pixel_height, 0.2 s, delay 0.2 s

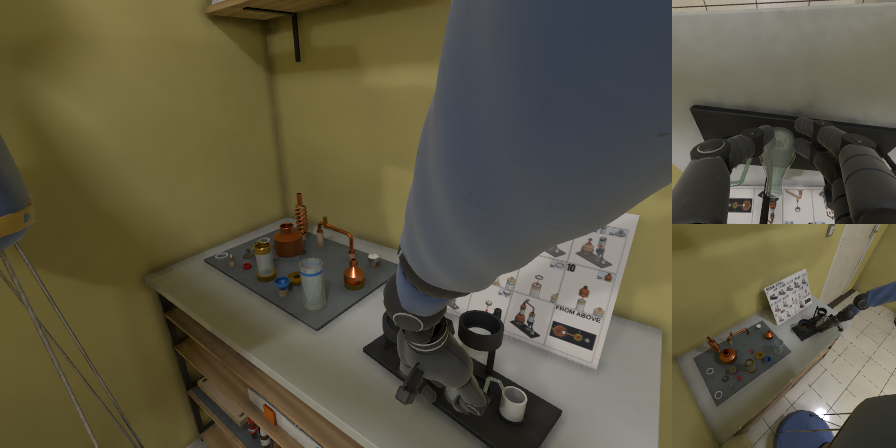R 156 494 431, 28 92 27, -69 0 72, 25, tips 0 -24 177, 15 23 178, -15 23 178. Base. Camera 535, -2 38 92, 100 5 0

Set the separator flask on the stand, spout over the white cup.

R450391041500497499499t500500500i500500500m500499500 B500500500
